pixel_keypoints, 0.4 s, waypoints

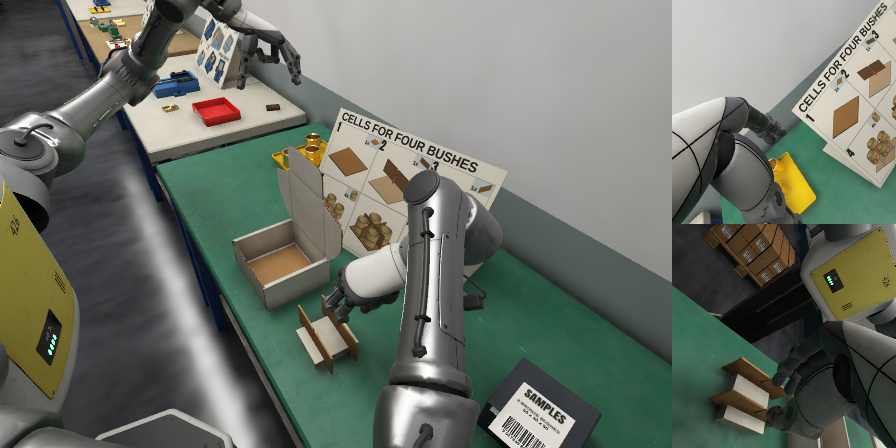R 32 143 629, -20 54 82, -95 11 -30, 22, tips 15 31 135, 25 70 136, 6 69 135, -11 44 71. L -148 -315 834, 0 78 63, -92 24 -30, 104, tips 9 10 133, 26 -112 135, 7 -113 135, -11 -43 71. Base. Camera 624, 0 -78 -63

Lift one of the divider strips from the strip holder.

R527593523519628521501642519t500500500i500499500m500500500r500499500 L426196500t500500500i499500500r500500500 B500500500
